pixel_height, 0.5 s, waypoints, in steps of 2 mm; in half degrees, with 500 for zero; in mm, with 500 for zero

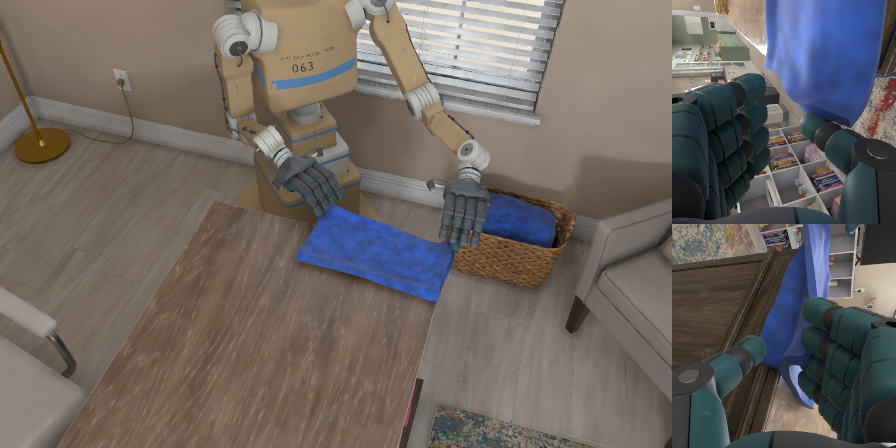R -29 1341 1318, 65 34 -68, 14 -93 -34, 34, tips 0 -32 180, 43 28 183, 14 28 183, -14 28 183, -43 28 183. L 335 1316 1164, -24 35 -91, 3 94 35, 32, tips 0 30 180, 43 -27 183, 14 -27 183, -14 -27 183, -43 -27 183. Camera 2145, 0 73 68, 100 0 0

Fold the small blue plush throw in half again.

R316196402506504492498t500500500i500500500m500499500r500499500l500500500 L456228411496501507501t500501500i500500500m500499500r500500500l500500500
